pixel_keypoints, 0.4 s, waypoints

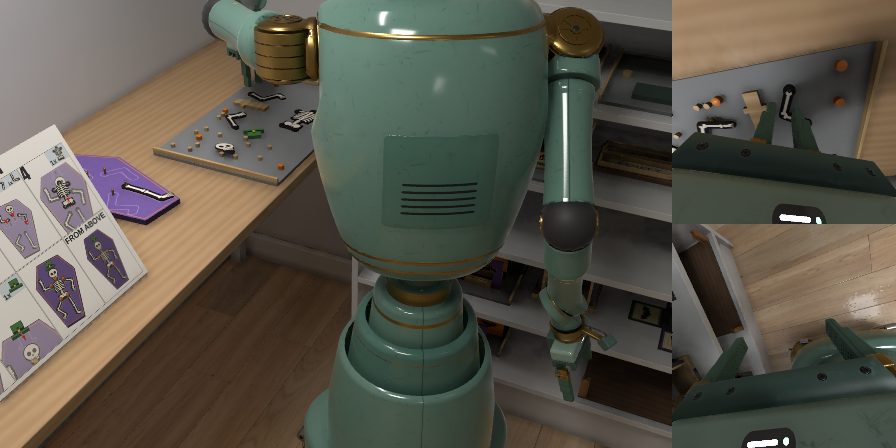R 501 311 1639, 30 79 54, -49 61 -62, 110. L -208 -362 1981, 1 83 55, 76 -37 54, 23. Base. Camera 1648, 0 -83 -56

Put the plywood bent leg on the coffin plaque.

R731661500 L416235511425299512412305512 B500500500
